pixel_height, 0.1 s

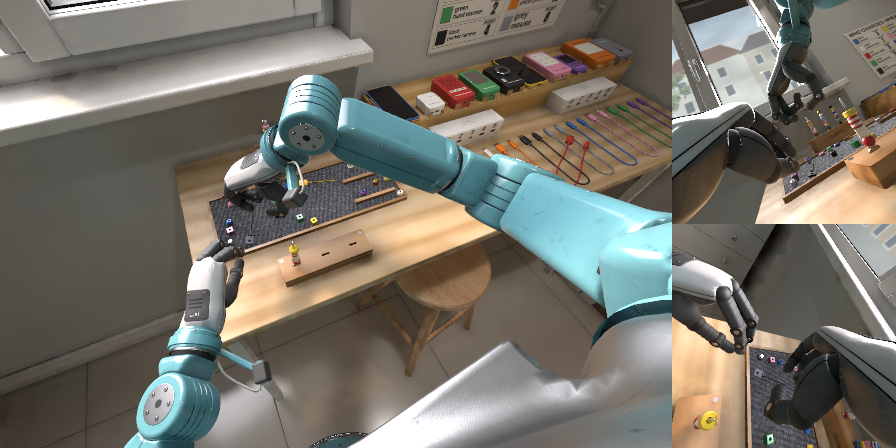R -124 424 341, 5 100 2, -97 4 26, 11, tips 18 28 106, 18 66 108, 6 43 74. L -164 464 273, 11 59 80, 17 78 -60, 2, tips 15 -38 124, 21 -55 125, 4 -56 125. Base. Camera 523, 0 80 60, 100 0 0

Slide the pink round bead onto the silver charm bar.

R247199094500503502501t500500500i500500500m500500499 L236259059500500500501t500500500i500500500m500500500 B500500500
